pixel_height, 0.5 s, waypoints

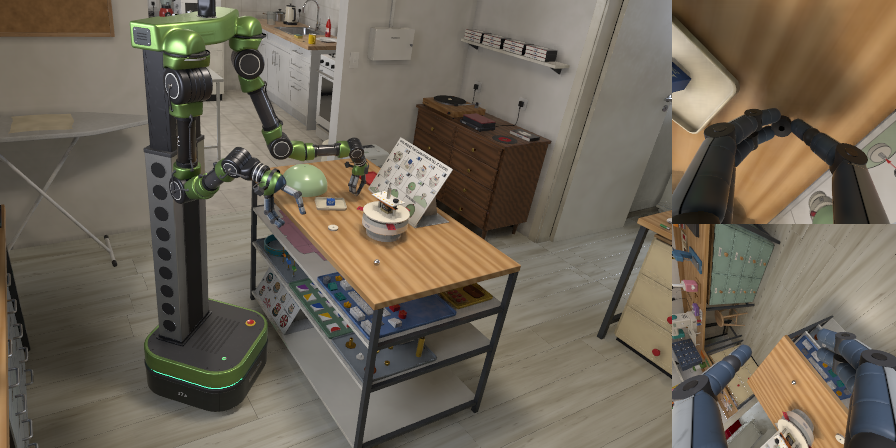R -75 766 1481, 56 78 -30, -75 62 22, 72, tips 0 -45 145, 12 44 147, -12 44 147. L 189 1051 2337, -5 100 -7, 63 8 77, 13, tips 0 16 145, 12 -12 145, -12 -17 146. Base. Camera 1093, 4 47 88, 100 -9 0

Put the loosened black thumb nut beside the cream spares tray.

R289215327500500500501t500500500i500500500m500500500 L355195020500500498487t500490497i500505498m500512496 B500500500
